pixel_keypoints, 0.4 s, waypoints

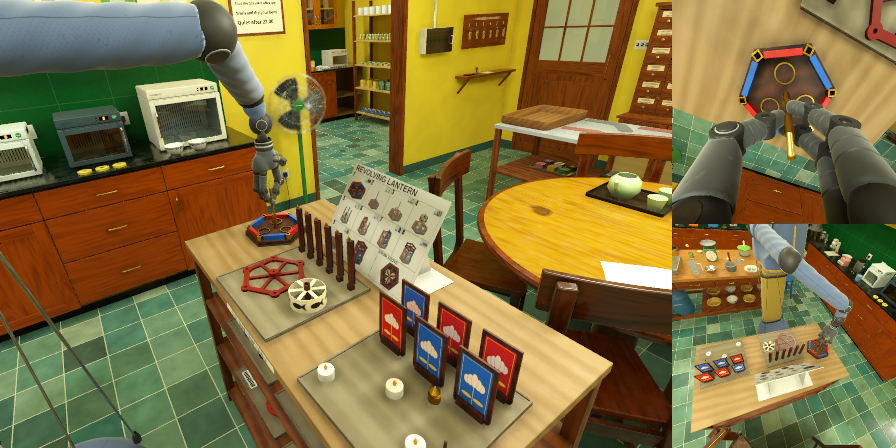R -230 -94 1402, 6 89 45, -56 40 -72, 0, tips 0 -8 175, 15 12 178, -15 3 175. Base. Camera 679, -5 -89 -45

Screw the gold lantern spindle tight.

R431410502439458497433459506t500517491i500481492m500492496 B500501500
